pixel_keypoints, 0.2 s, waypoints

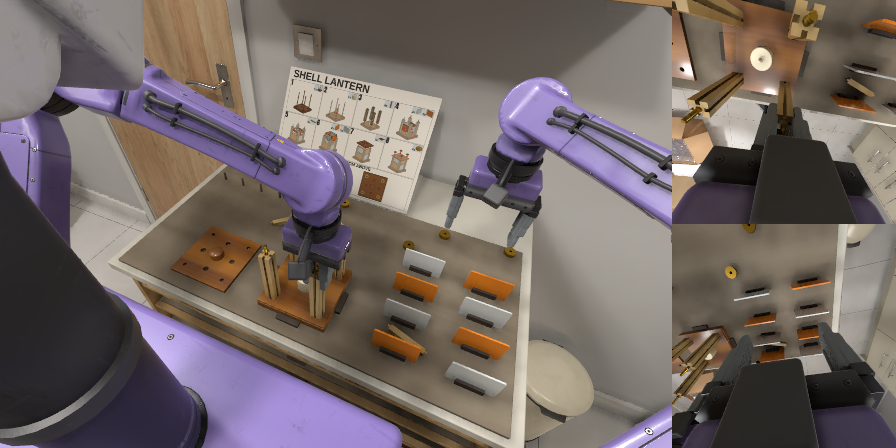R 249 6 581, -3 70 71, 92 30 -26, 94. L -32 91 578, -4 70 71, 92 31 -26, 21. Base. Camera 626, 3 -70 -71

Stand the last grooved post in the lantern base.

R670418500610488500677520499 L480506498496587494465569503 B500500500
